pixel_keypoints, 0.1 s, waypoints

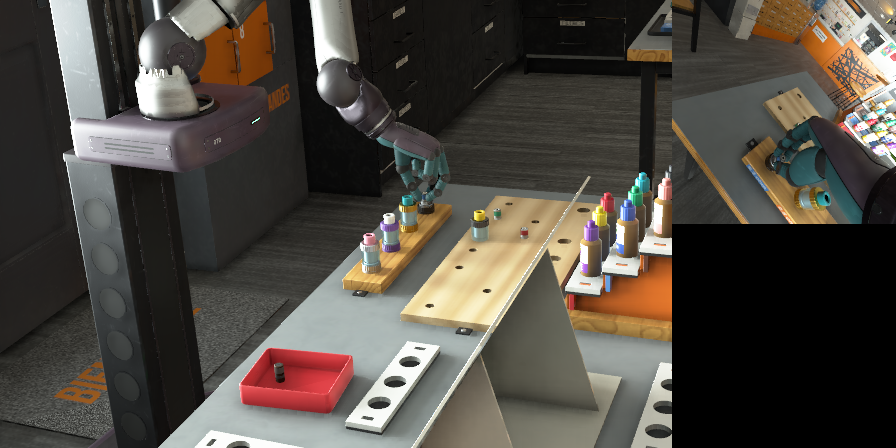R 147 -52 1885, 13 93 36, 99 -9 -11, 4, tips 15 37 124, 24 55 125, 6 57 125, -10 42 57, -22 41 52. Base. Camera 733, -8 -92 -38

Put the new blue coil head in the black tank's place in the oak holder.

R579351500580453500591452500t500501500i501500500m500499500r500501500l500501499 B500500500
